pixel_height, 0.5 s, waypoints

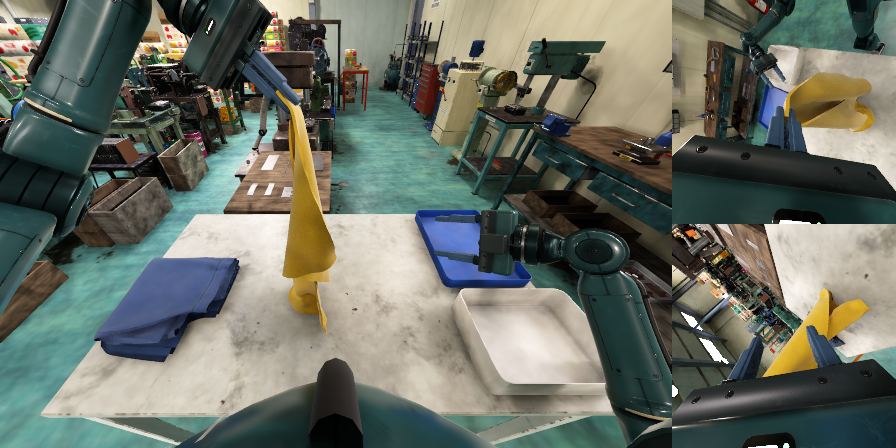R 223 322 345, -71 41 58, 0 82 -57, 61. L -65 68 348, 72 68 -14, -69 72 -5, 3. Base. Head 0 40. Camera 636, 0 64 77, 100 0 0

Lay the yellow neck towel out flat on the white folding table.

R413248304462473547505 L288099568500500500497 B500500500 E501500
